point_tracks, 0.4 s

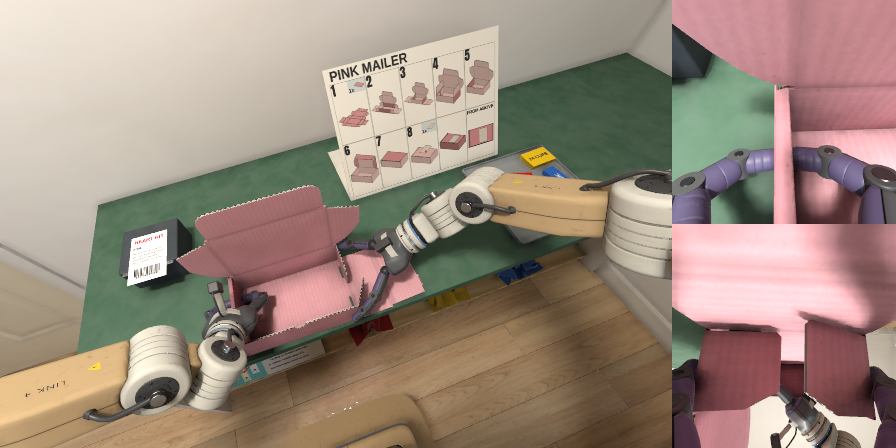R 16 113 614, -75 56 36, 31 77 -55, 126, tips 0 -78 144, 0 77 144. L -199 153 632, -16 -18 97, 95 -30 10, 6, tips 0 12 128, 0 -11 128. Base. Camera 610, -7 -56 -83
0: (391.6, 247.6, 0.570)
1: (332.0, 249.4, 0.654)
2: (355.7, 313.2, 0.573)
3: (0.000, -0.078, 0.144)
4: (0.000, 0.077, 0.144)
10: (228.7, 326.2, 0.516)
11: (245.2, 294.7, 0.634)
12: (233.0, 298.7, 0.631)
13: (0.000, 0.012, 0.128)
14: (0.000, -0.011, 0.128)
base: (0.000, 0.000, 0.000)

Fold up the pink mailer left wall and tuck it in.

0: (391.3, 247.1, 0.572)
1: (332.2, 249.7, 0.655)
2: (355.1, 311.5, 0.576)
3: (0.000, -0.069, 0.147)
4: (0.000, 0.062, 0.149)
10: (231.1, 325.9, 0.514)
11: (243.3, 293.0, 0.630)
12: (233.7, 296.2, 0.628)
13: (0.000, 0.007, 0.127)
14: (0.000, -0.004, 0.126)
